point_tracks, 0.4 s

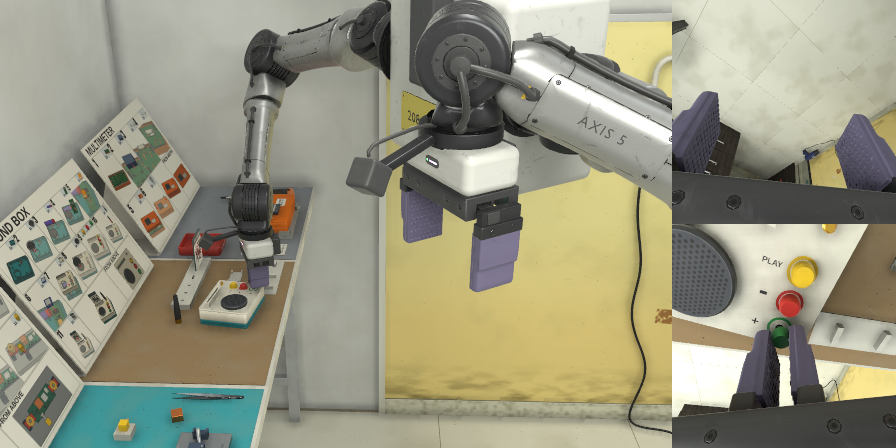R -161 114 1629, 2 90 43, -29 -40 87, 12. L 105 21 694, 2 91 42, -46 -37 81, 94. Base. Camera 847, -2 -91 -42
0: (253.7, 225.5, 1.578)
1: (259.0, 281.4, 1.615)
2: (255.8, 274.2, 1.643)
10: (460.4, 116.1, 0.643)
11: (419.3, 223.2, 0.740)
12: (494.4, 274.3, 0.647)
base: (0.000, 0.000, 0.000)

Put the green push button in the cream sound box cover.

0: (252.7, 227.9, 1.579)
1: (257.3, 282.4, 1.621)
2: (255.4, 277.9, 1.638)
10: (460.3, 116.0, 0.643)
11: (419.3, 223.2, 0.740)
12: (494.3, 274.2, 0.647)
